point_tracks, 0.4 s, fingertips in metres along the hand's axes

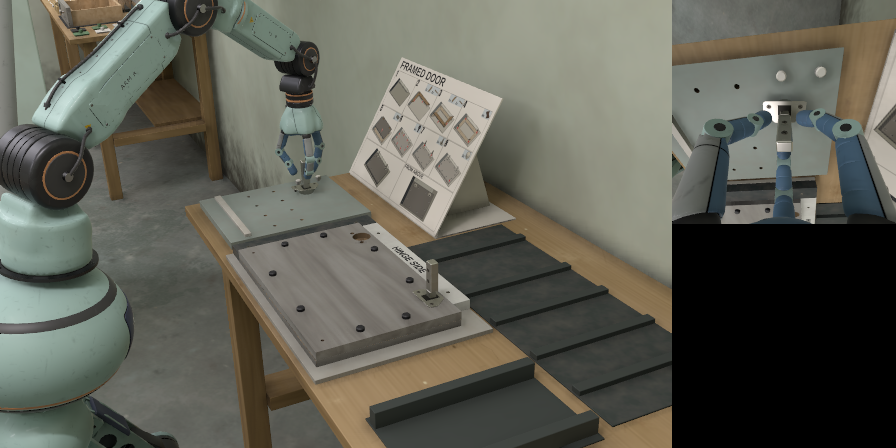R -71 -123 1840, 5 91 41, 98 4 -22, 34, tips 0 -25 147, 22 12 147, -22 12 146. Base. Camera 699, -5 -91 -41
0: (299.9, 116.5, 1.792)
1: (292.0, 167.9, 1.846)
2: (315.1, 168.6, 1.835)
3 thumb: (0.000, -0.025, 0.147)
4 index: (0.022, 0.012, 0.147)
5 middle: (-0.022, 0.012, 0.146)
base: (0.000, 0.000, 0.000)

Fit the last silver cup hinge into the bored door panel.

0: (300.1, 118.3, 1.793)
1: (292.2, 169.5, 1.848)
2: (315.3, 170.2, 1.837)
4 index: (0.021, 0.012, 0.147)
